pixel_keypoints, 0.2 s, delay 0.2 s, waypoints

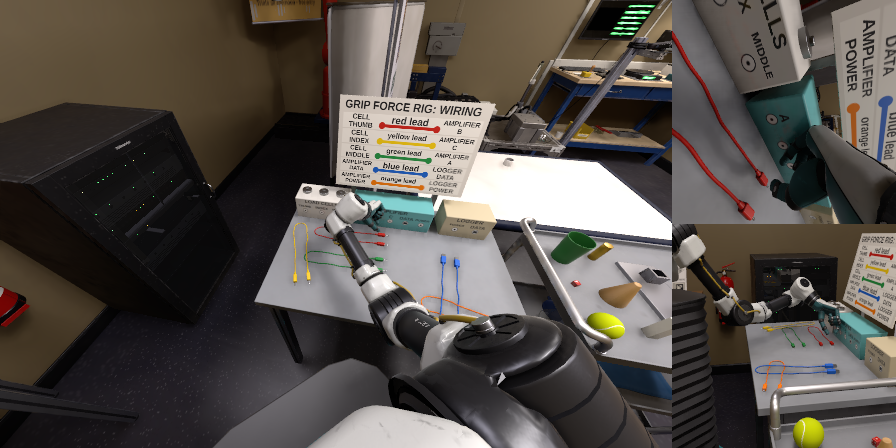R 154 4 838, 57 62 54, 11 -71 70, 12, tips 15 27 124, 15 64 124, 6 43 75, -10 40 66, -22 40 60. Base. Camera 650, 0 -70 -71

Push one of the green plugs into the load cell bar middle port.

R527471509542509504542497513t501500500i499505501m500500500r500500500l500500500 B500500500
